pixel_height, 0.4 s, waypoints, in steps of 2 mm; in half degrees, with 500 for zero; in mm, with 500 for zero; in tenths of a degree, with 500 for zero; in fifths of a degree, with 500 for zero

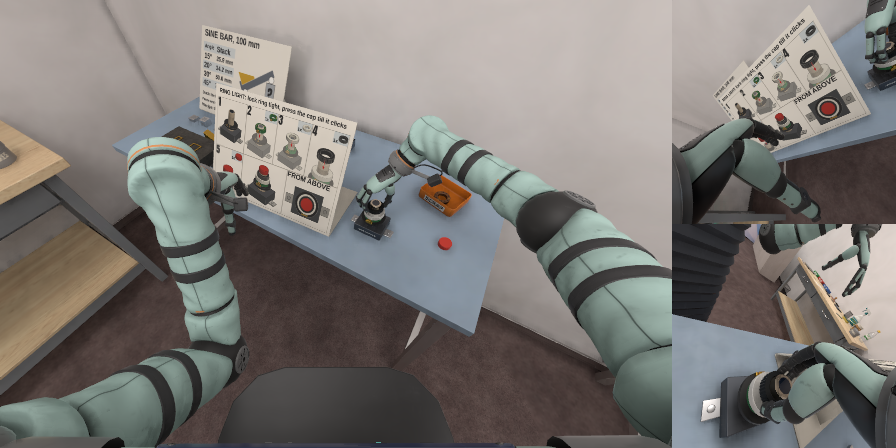R 101 512 452, 0 100 0, -97 0 -23, 37, tips 13 13 104, 18 63 105, 3 63 105. L -194 398 341, 0 100 0, 0 0 -100, 81, tips 13 10 103, 18 -89 104, 3 -90 105. Base. Head 0 50. Camera 1462, 0 79 61, 100 0 0

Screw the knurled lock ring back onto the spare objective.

R374206473500501500485t501513498i500492499m500495499 L237209532500500500500 B500500500 E503499
